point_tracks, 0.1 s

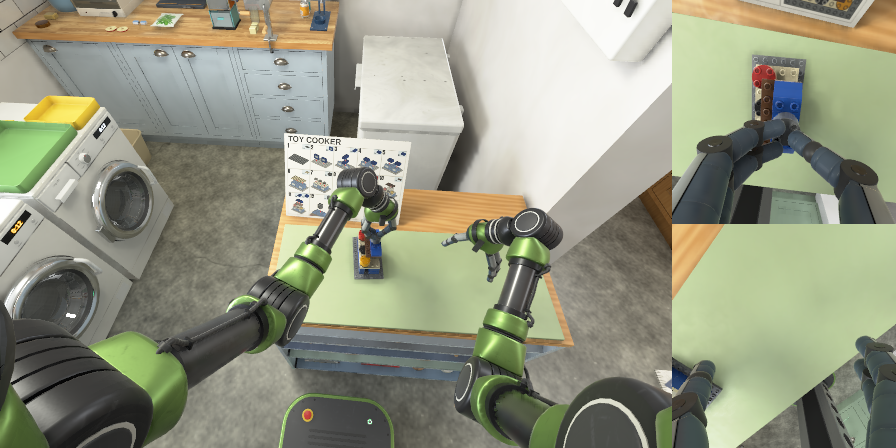R 374 97 858, 0 56 83, 72 57 -39, 126, tips 0 -75 146, 12 74 146, -12 74 147. L 121 28 912, 0 56 83, 100 0 0, 3, tips 0 13 146, 12 -7 145, -12 -7 145. Base. Camera 935, 0 -56 -83
0: (485.1, 235.1, 0.759)
1: (445.4, 242.0, 0.887)
2: (491.7, 274.1, 0.830)
3: (0.000, -0.075, 0.146)
4: (0.012, 0.074, 0.146)
5: (-0.012, 0.074, 0.147)
10: (380.4, 208.2, 0.813)
11: (379.4, 232.4, 0.912)
12: (371.7, 232.4, 0.912)
13: (0.000, 0.013, 0.146)
14: (0.012, -0.007, 0.145)
15: (-0.012, -0.007, 0.145)
base: (0.000, 0.000, 0.000)

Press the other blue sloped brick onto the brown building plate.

0: (484.9, 234.7, 0.760)
1: (445.3, 241.8, 0.888)
2: (491.6, 273.8, 0.831)
3: (0.000, -0.075, 0.145)
10: (379.2, 211.7, 0.825)
11: (378.0, 235.5, 0.924)
12: (371.0, 235.5, 0.924)
13: (0.000, 0.009, 0.145)
14: (0.012, -0.008, 0.146)
15: (-0.012, -0.008, 0.146)
